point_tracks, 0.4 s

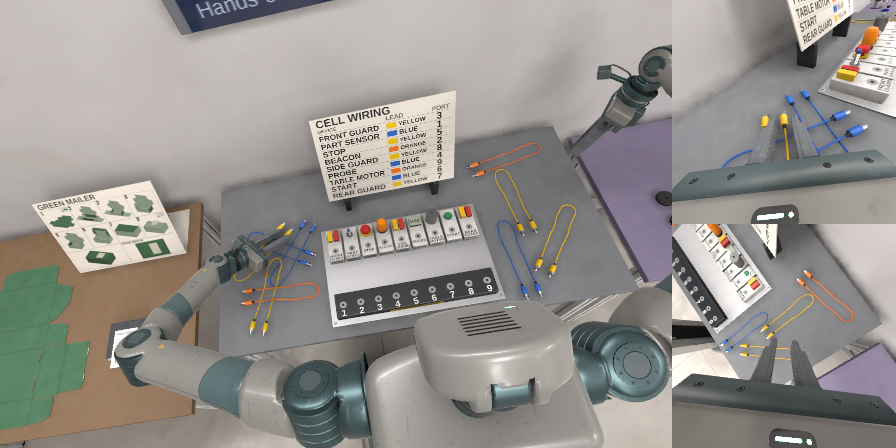R 640 -203 1003, -14 49 86, 60 -65 47, 26. L -186 41 1302, 63 -37 68, 75 53 -41, 26. Base. Camera 1163, -15 -46 -88
0: (613.1, 112.6, 0.900)
1: (575.3, 151.0, 0.993)
2: (580.5, 141.4, 1.014)
10: (253.3, 249.5, 1.220)
11: (285.3, 238.6, 1.293)
12: (276.0, 231.3, 1.311)
base: (0.000, 0.000, 0.000)

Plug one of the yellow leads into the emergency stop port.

0: (613.2, 112.6, 0.900)
1: (575.4, 151.0, 0.992)
2: (580.6, 141.5, 1.014)
10: (259.2, 246.8, 1.237)
11: (290.4, 236.2, 1.310)
12: (281.0, 229.0, 1.329)
